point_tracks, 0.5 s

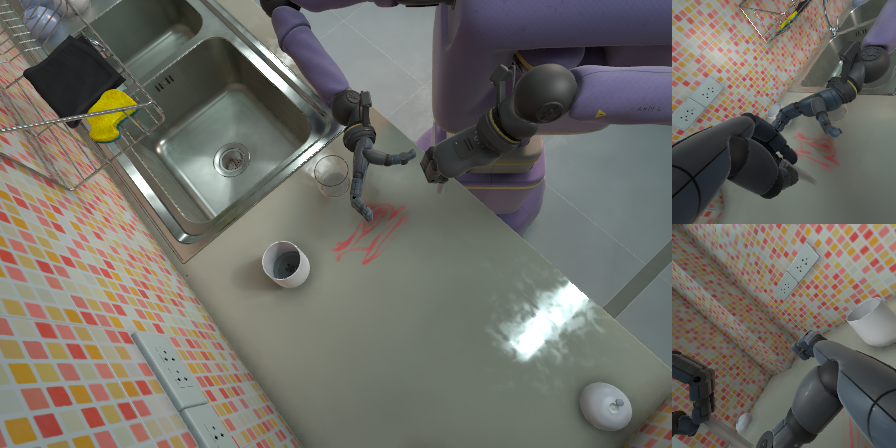R 108 -68 742, 80 53 -26, -59 79 -18, 83, tips 17 -31 90, 26 113 92, 7 113 92. L 183 -88 679, 12 32 94, 95 -32 -1, 2, tips 17 -30 105, 26 -47 106, 7 -48 106. Camera 846, -13 -32 -94
0: (340.9, 153.7, 0.774)
1: (409.6, 164.5, 0.752)
2: (378.1, 208.0, 0.733)
3: (0.017, -0.031, 0.090)
4: (0.026, 0.113, 0.092)
5: (0.007, 0.113, 0.092)
10: (456.2, 131.7, 0.566)
11: (450.9, 168.0, 0.679)
12: (438.6, 172.2, 0.679)
13: (0.017, -0.030, 0.105)
14: (0.026, -0.047, 0.106)
15: (0.007, -0.048, 0.106)

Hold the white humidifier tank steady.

0: (287.3, 173.7, 0.767)
1: (352.8, 195.3, 0.752)
2: (314.7, 235.5, 0.737)
10: (481.3, 104.1, 0.536)
11: (470.9, 147.1, 0.648)
12: (459.0, 151.1, 0.649)
13: (0.017, -0.040, 0.102)
14: (0.026, -0.040, 0.102)
15: (0.007, -0.043, 0.105)
